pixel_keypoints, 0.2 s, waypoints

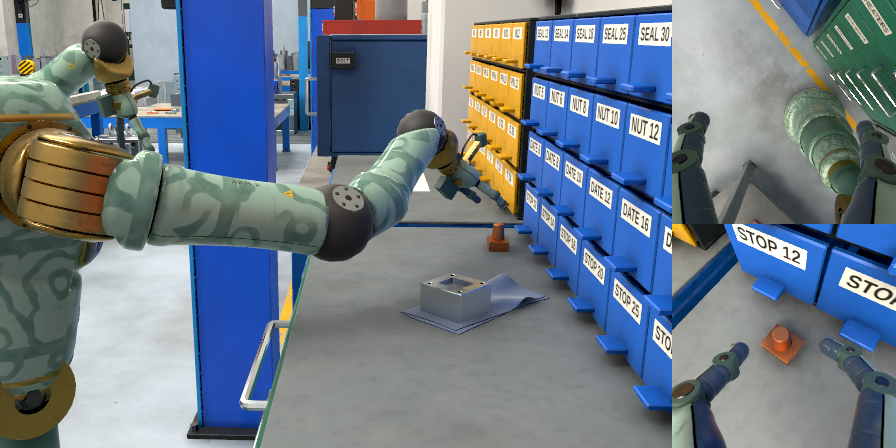R 228 -33 1101, 65 52 56, 54 21 -82, 42, tips 0 -27 97, 0 26 97. L -317 -117 1173, 15 88 44, 68 23 -70, 83, tips 0 50 96, 0 -49 97. Camera 324, 0 -97 -25

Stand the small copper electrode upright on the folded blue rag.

R611418513640479514671491511t500500500i500500500 L280280500
